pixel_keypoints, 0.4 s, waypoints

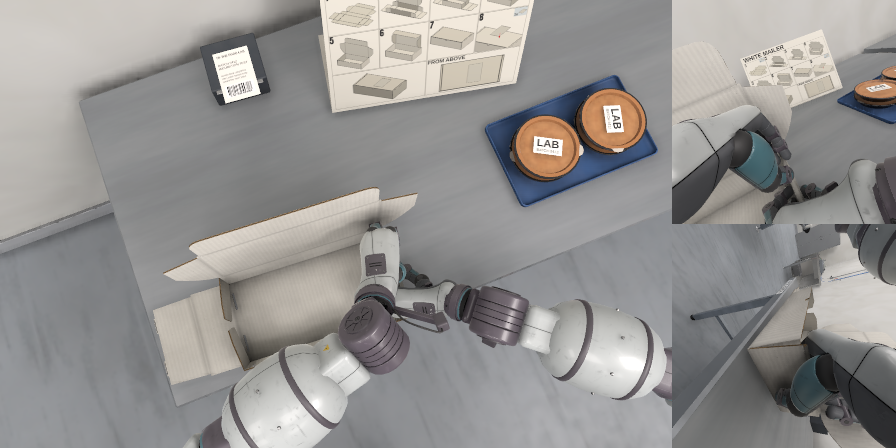R 116 95 1042, -23 -50 83, -95 31 -7, 8, tips 22 45 152, 30 74 154, 6 73 153. L 107 56 970, 23 3 97, 18 98 -8, 12, tips 21 -42 153, 30 -74 155, 6 -75 154. Base. Camera 1079, 0 -18 -98

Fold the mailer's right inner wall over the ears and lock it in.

R576625502560566501551571502t504518493i499486494m500494498 L545545507556557506552528506t500500500i500500500m500500500 B500500500
